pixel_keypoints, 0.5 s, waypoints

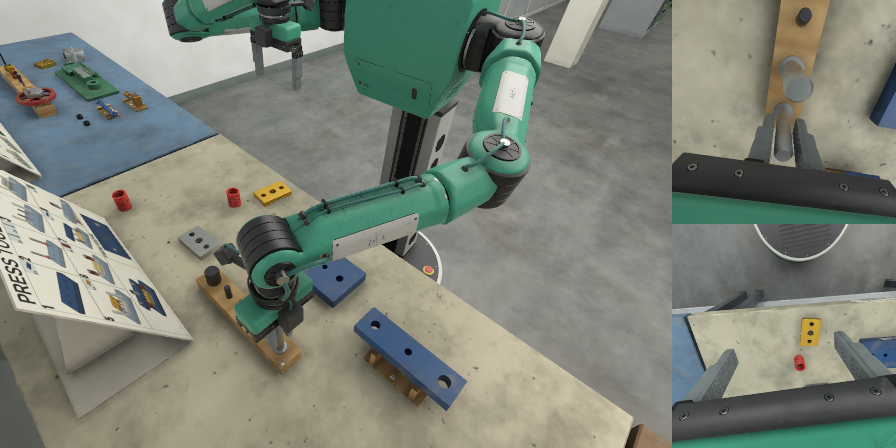R -137 -347 864, -5 71 70, 79 46 -41, 110. L -94 183 609, -5 71 70, 69 -48 55, 22. Camera 631, 6 -71 -70

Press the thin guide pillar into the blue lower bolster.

R438195500 L437592484447651476437663496
